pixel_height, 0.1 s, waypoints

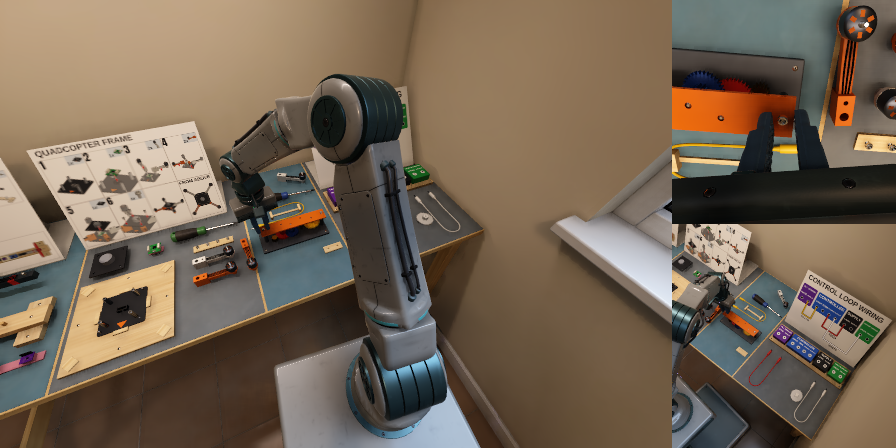R -218 567 489, 0 100 1, -84 1 -54, 18. Base. Camera 642, 0 75 66, 100 0 0

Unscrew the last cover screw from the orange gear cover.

R261226075500577501500
